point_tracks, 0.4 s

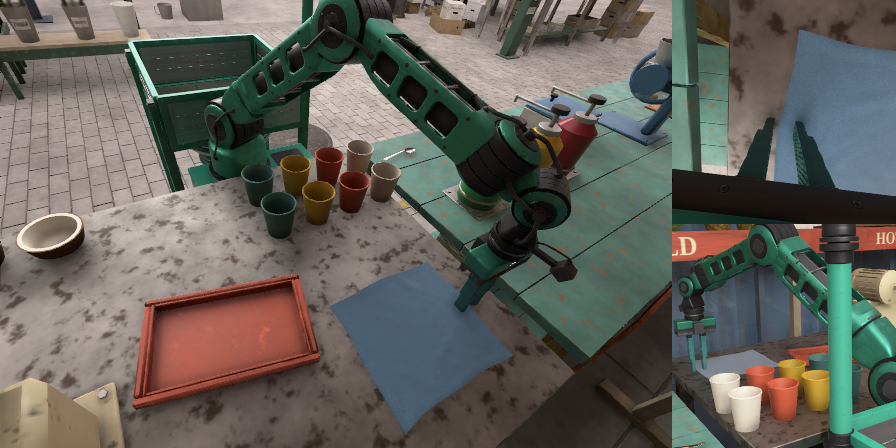R 269 157 656, -10 71 70, -87 29 -41, 26. Camera 558, 10 -71 -70
0: (492.6, 263.4, 0.572)
1: (474.4, 295.4, 0.665)
2: (458.7, 304.1, 0.647)

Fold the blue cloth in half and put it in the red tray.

0: (493.2, 263.7, 0.574)
1: (470.7, 297.8, 0.663)
2: (463.9, 301.6, 0.655)
